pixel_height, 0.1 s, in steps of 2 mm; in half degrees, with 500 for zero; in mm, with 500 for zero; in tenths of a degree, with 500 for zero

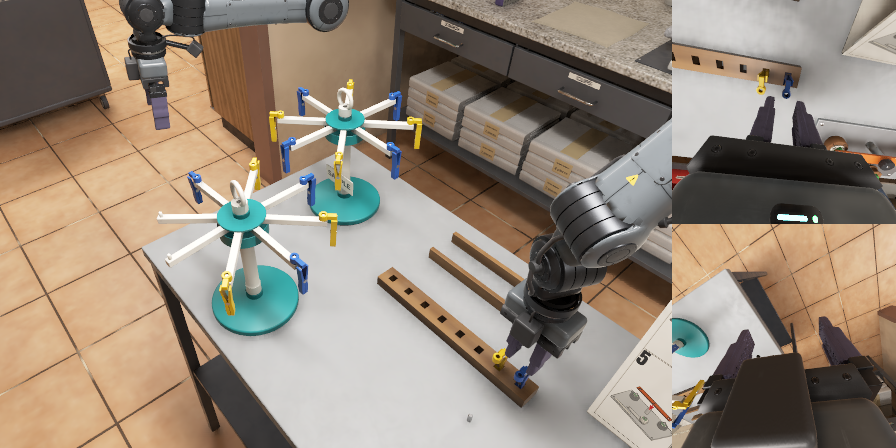R -371 571 961, -9 100 -3, -39 0 92, 94. L 276 675 440, 0 100 1, 62 1 -78, 28. Base. Camera 1594, 0 68 73, 100 0 0

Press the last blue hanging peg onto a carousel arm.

R157110512 L523363452500497501500 B500500500
